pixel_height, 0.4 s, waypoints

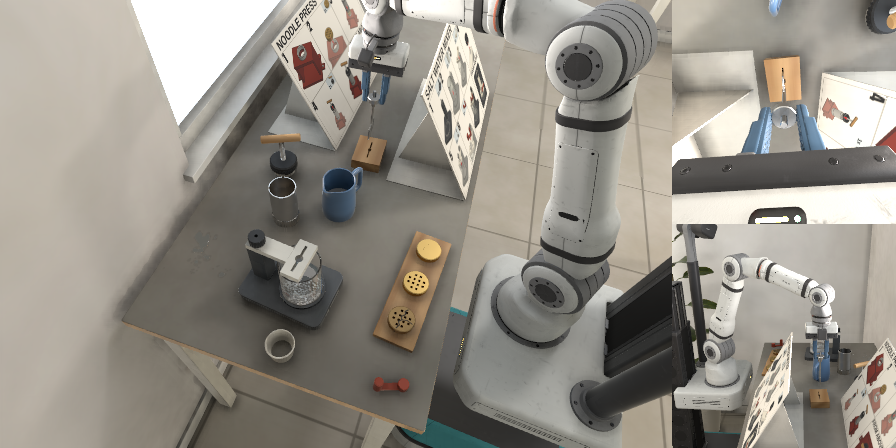R 90 598 758, 0 100 0, -96 0 28, 27. Base. Camera 794, 1 82 58, 100 -1 0

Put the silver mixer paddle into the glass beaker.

R369081253500500500474 B500500500
